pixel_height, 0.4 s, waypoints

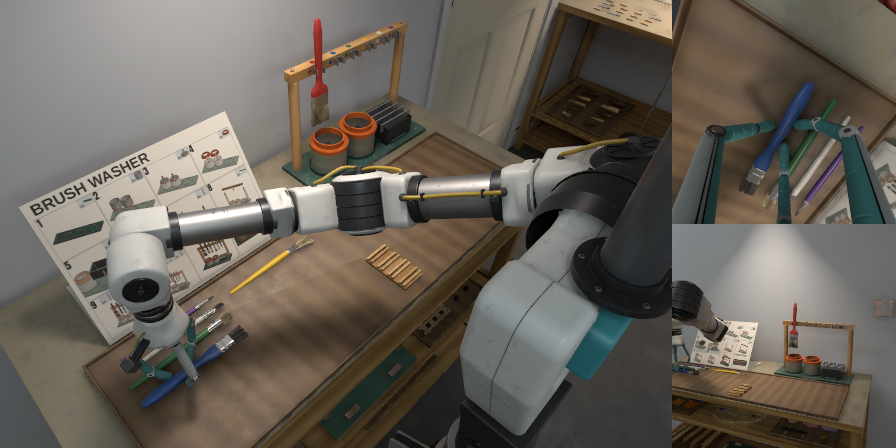R -264 834 432, 0 100 0, -70 0 72, 34, tips 0 -23 200, 21 12 200, -20 12 199. Base. Camera 851, 1 72 70, 100 -2 0

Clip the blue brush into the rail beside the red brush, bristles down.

R181372016500500500486t500509498i491495498m508495498 B500500500
